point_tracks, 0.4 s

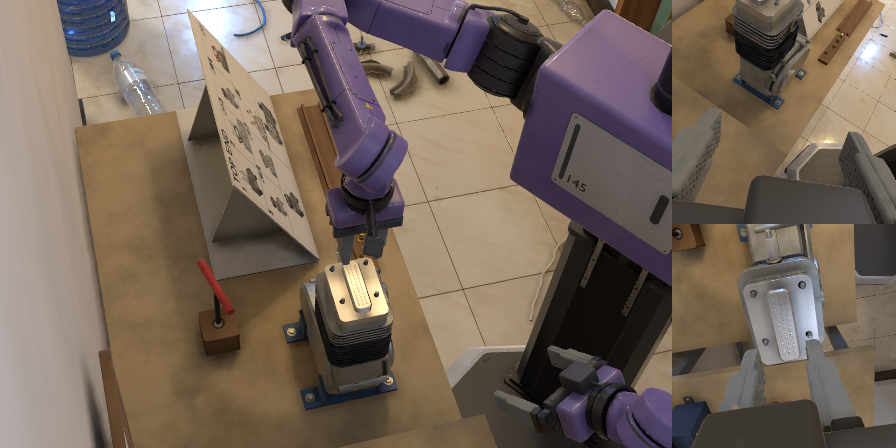R 33 36 1484, -5 59 81, 96 -18 19, 34. L 257 205 1393, -56 -15 82, 75 -51 42, 94. Base. Camera 1592, 5 -59 -80
0: (365.1, 196.2, 1.387)
1: (340.1, 252.0, 1.479)
2: (377.3, 244.9, 1.489)
10: (600.0, 405.3, 1.295)
11: (559.3, 354.5, 1.417)
12: (500.7, 403.8, 1.369)
base: (0.000, 0.000, 0.000)

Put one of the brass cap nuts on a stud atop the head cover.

0: (362.2, 193.5, 1.391)
1: (340.3, 248.9, 1.484)
2: (371.8, 242.4, 1.493)
10: (600.0, 405.4, 1.295)
11: (559.2, 354.5, 1.416)
12: (500.7, 403.8, 1.369)
